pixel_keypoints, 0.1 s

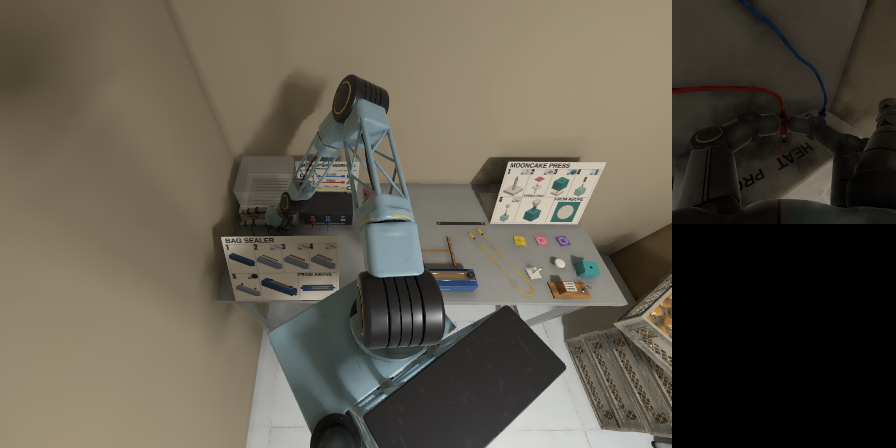R -311 13 1244, -54 36 76, -84 -30 -46, 6, tips 0 -16 157, 30 121 160, 0 13 160, -30 121 160. Base. Head -32 57. Camera 1097, 0 -54 -84

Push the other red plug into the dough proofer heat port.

R442487502434503499431501504t500504497i500499500m500492496r500500500 B500500500
